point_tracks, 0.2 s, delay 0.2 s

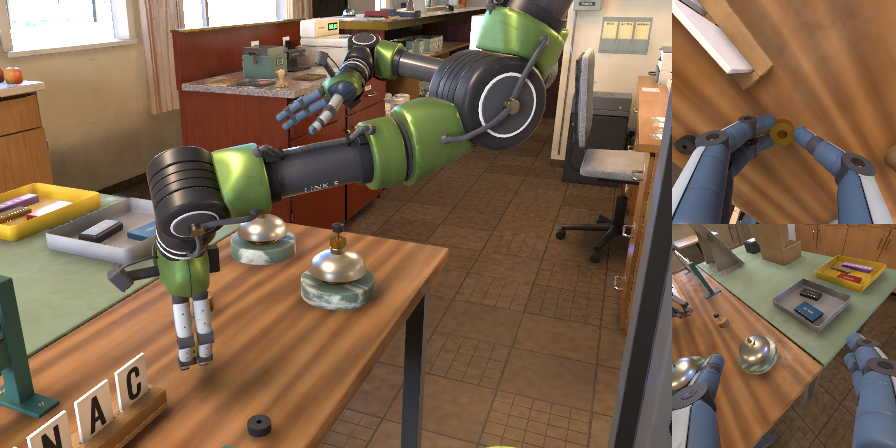R -71 -199 1261, -73 65 -19, -45 -24 86, 126, tips 0 -75 146, 12 74 147, -12 74 147. L -181 155 793, -1 94 35, -39 -32 86, 18, tips 0 18 145, 12 -17 146, -12 -16 146. Camera 465, 0 -94 -35
0: (343.3, 85.3, 1.284)
1: (314.6, 126.6, 1.198)
2: (285.0, 118.6, 1.324)
3: (0.000, -0.075, 0.146)
4: (0.012, 0.074, 0.147)
5: (-0.012, 0.074, 0.147)
10: (181.9, 259.6, 0.751)
11: (186.5, 340.7, 0.809)
12: (192.5, 355.8, 0.777)
13: (0.000, 0.018, 0.145)
14: (0.012, -0.017, 0.146)
15: (-0.012, -0.016, 0.146)

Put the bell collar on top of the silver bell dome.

0: (343.5, 85.3, 1.285)
1: (314.8, 126.6, 1.199)
2: (285.2, 118.6, 1.324)
10: (209.3, 208.3, 0.842)
11: (212.4, 287.0, 0.893)
12: (217.4, 293.7, 0.874)
13: (0.000, 0.009, 0.142)
14: (0.012, -0.011, 0.144)
15: (-0.012, -0.009, 0.144)
